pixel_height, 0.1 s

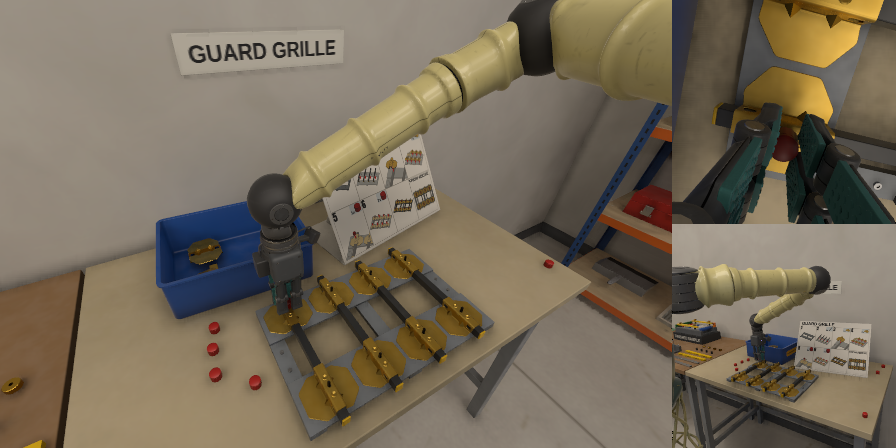R -93 486 415, 0 100 0, 45 0 -89, 16. Base. Camera 555, 1 58 81, 100 -1 0

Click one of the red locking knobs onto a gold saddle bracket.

R286299065500500500484 B500500500
